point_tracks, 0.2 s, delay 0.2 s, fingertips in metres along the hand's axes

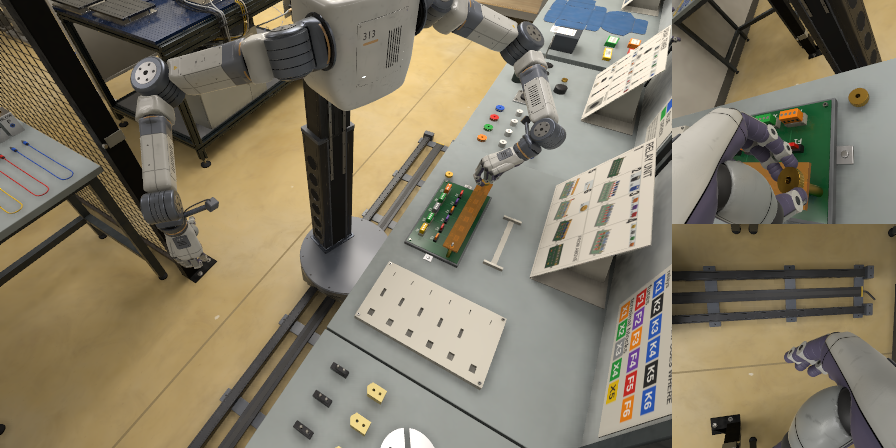R -386 45 1014, -19 -7 98, 22 97 12, 96, tips 15 -12 123, 21 106 124, 4 106 125, -13 107 122, -28 104 102. L 483 -138 1166, 2 63 78, 100 1 -3, 16, tips 18 -31 124, 23 -64 125, 5 -61 125, -10 -43 56, -22 -42 51. Base. Camera 910, -2 -63 -78
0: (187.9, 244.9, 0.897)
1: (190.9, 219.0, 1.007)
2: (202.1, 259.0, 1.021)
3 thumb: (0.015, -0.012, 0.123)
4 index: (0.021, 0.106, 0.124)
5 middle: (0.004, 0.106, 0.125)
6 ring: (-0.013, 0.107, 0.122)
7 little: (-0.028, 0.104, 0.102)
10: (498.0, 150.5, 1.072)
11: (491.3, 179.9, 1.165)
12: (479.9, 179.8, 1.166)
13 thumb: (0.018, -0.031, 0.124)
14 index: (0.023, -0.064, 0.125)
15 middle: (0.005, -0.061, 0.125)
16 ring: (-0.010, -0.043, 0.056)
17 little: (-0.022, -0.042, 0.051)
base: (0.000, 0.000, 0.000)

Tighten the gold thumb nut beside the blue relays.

0: (187.7, 244.8, 0.897)
1: (190.8, 219.0, 1.008)
2: (202.0, 259.0, 1.021)
10: (497.7, 150.4, 1.073)
11: (492.9, 179.8, 1.165)
12: (477.6, 179.6, 1.167)
13 thumb: (0.018, -0.023, 0.124)
14 index: (0.023, -0.072, 0.125)
15 middle: (0.005, -0.070, 0.125)
16 ring: (-0.010, -0.043, 0.057)
